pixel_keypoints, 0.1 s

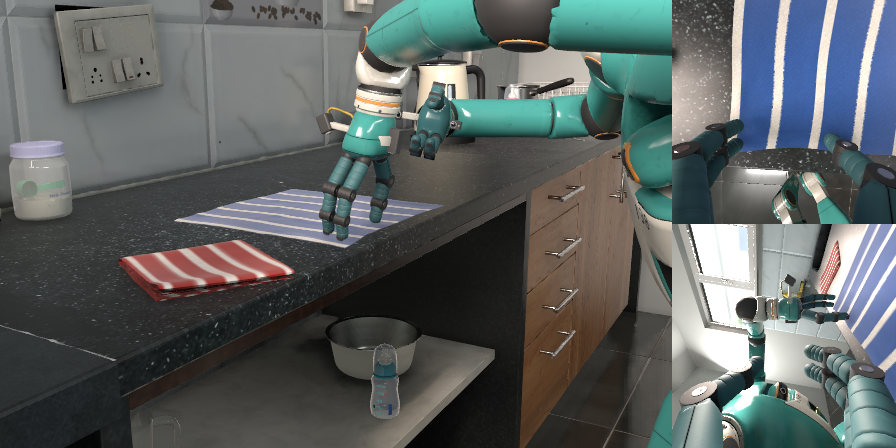R 145 -160 1148, -22 17 -96, -20 96 21, 43, tips 0 -30 145, 12 30 147, -12 30 147. L 29 -7 990, -16 94 30, 54 -17 83, 88, tips 0 53 145, 12 -51 147, -12 -53 147. Camera 1078, -1 -97 -22

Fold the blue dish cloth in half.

R564344516561316517554379517t500500500i500500500m500500500 L536336491539460489500476492t500500500i500500500m500501500
